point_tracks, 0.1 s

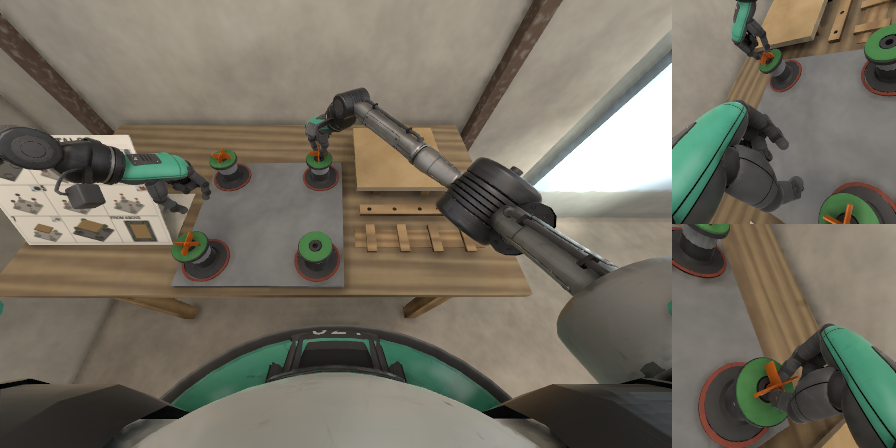R -52 -221 681, -1 49 87, -68 -64 35, 0, tips 15 36 124, 16 58 126, 7 44 66, -10 42 59, -21 41 54. L -304 -48 478, 0 52 85, -70 60 -38, 21, tips 15 -22 124, 15 -72 125, 6 -43 74, -10 -40 66, -21 -39 60. Base. Head 0 55. Camera 577, 0 -52 -85
0: (315.6, 114.3, 0.576)
1: (320.2, 152.1, 0.677)
2: (315.9, 148.6, 0.684)
3: (0.015, 0.036, 0.124)
4: (0.016, 0.058, 0.126)
5: (0.007, 0.044, 0.066)
6: (-0.010, 0.042, 0.059)
7: (-0.021, 0.041, 0.054)
10: (154.3, 157.1, 0.376)
11: (183.5, 206.2, 0.470)
12: (201.4, 195.4, 0.486)
13: (0.015, -0.022, 0.124)
14: (0.015, -0.072, 0.125)
15: (0.006, -0.043, 0.074)
16: (-0.010, -0.040, 0.066)
17: (-0.021, -0.039, 0.060)
base: (0.000, 0.000, 0.000)
head: (0.000, 0.959)

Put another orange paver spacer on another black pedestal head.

0: (315.6, 115.3, 0.576)
1: (319.9, 152.7, 0.678)
2: (315.4, 149.1, 0.685)
3: (0.016, 0.041, 0.123)
4: (0.017, 0.053, 0.124)
5: (0.006, 0.044, 0.066)
10: (154.2, 157.1, 0.375)
11: (183.4, 206.2, 0.470)
12: (201.5, 195.4, 0.485)
14: (0.015, -0.071, 0.126)
15: (0.006, -0.043, 0.075)
